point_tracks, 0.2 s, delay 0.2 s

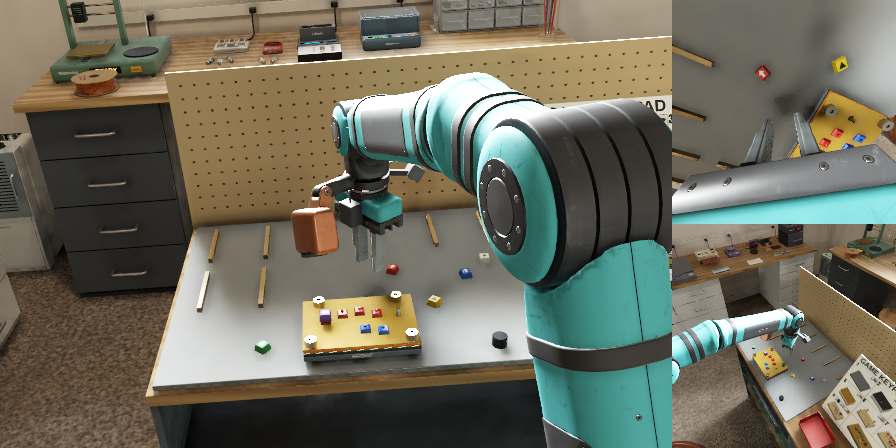R 54 55 1126, 6 87 48, 62 35 -70, 29. Base. Camera 1412, -6 -87 -49
0: (366.2, 190.4, 1.068)
1: (359.0, 251.4, 1.143)
2: (378.8, 263.1, 1.109)
base: (0.000, 0.000, 0.000)

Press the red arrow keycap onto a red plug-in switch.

0: (385.6, 182.8, 1.111)
1: (375.0, 243.6, 1.182)
2: (400.2, 251.0, 1.157)
